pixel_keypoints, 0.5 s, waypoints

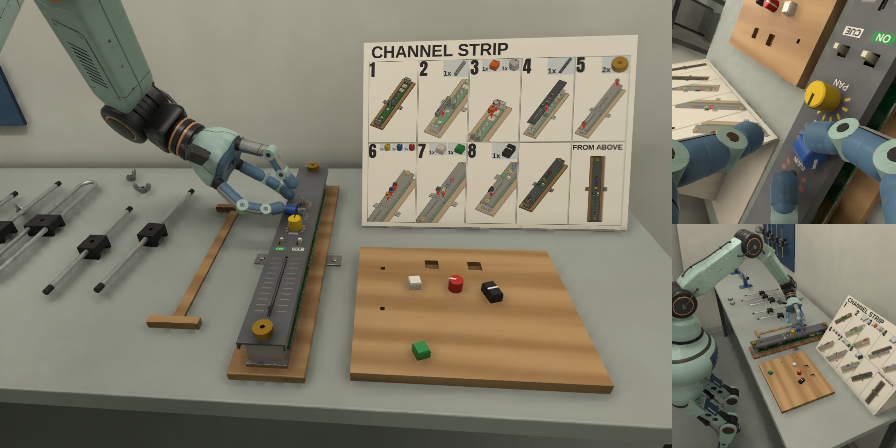R -80 -47 658, 87 49 4, -41 68 61, 29, tips 0 -23 147, 19 11 147, -19 12 146. Base. Camera 404, -5 -83 -56

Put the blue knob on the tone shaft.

R384408509458447507446484511t500501499i501500500m500500500
